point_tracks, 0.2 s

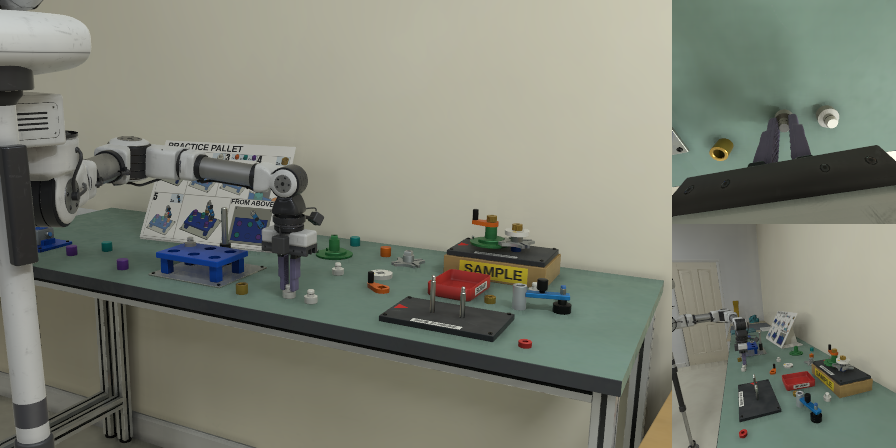R -100 130 1603, -1 98 21, 88 11 -47, 14. Base. Camera 500, 1 -98 -21
0: (288.2, 228.8, 1.577)
1: (281.7, 282.3, 1.611)
2: (295.2, 284.6, 1.595)
base: (0.000, 0.000, 0.000)

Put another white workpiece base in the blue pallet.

0: (288.1, 228.9, 1.577)
1: (282.7, 282.5, 1.610)
2: (294.3, 284.6, 1.596)
